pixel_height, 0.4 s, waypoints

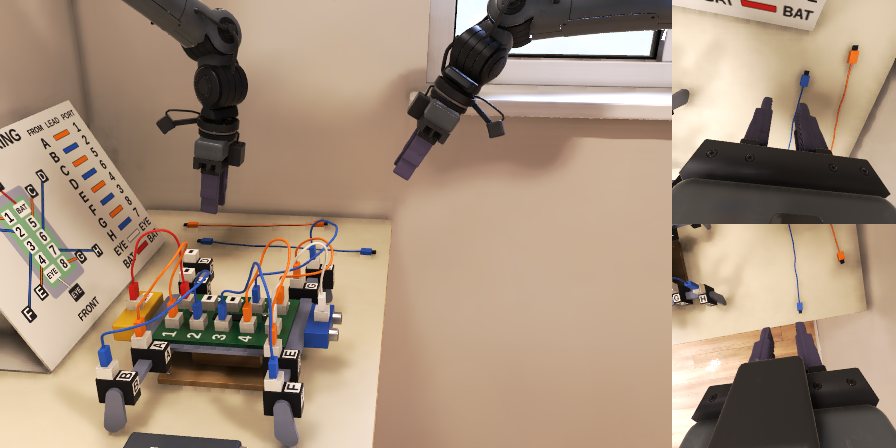R 112 324 1027, -50 86 6, 12 0 99, 31. L -216 406 1077, -14 99 3, 15 -1 99, 32. Base. Camera 504, 0 38 92, 100 0 0

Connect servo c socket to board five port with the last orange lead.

R399185147 L199209070509501554495 B500500500
